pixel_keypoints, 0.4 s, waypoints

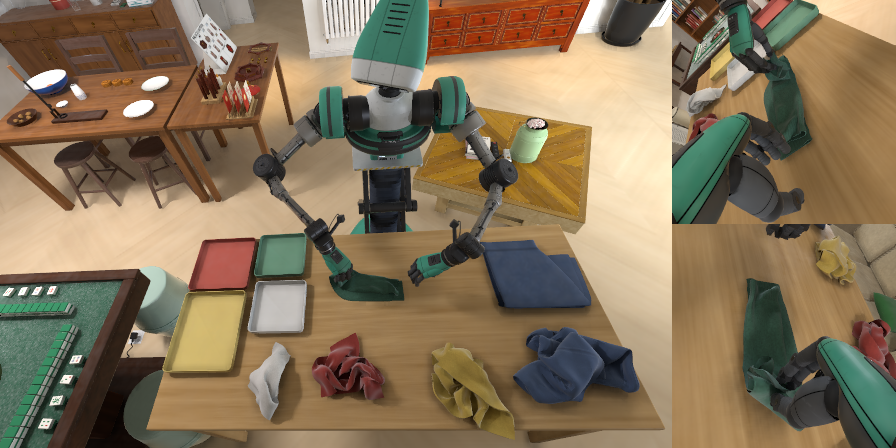R 22 174 1191, 0 54 84, 73 57 -36, 4, tips 16 40 124, 21 59 125, 4 58 125, -13 53 121, -28 55 109. L 305 174 1116, 9 61 79, 100 -5 -8, 44, tips 15 -17 124, 21 -76 125, 4 -77 125, -12 -76 122, -28 -79 109. Base. Camera 1108, -9 -61 -79

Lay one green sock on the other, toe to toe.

R529562476513575474515578483t501519492i499489496m500494497r500500500l500501499 L591546500598573500576574501t500500500i500500500m500500500r500500500l500500500 B500500500
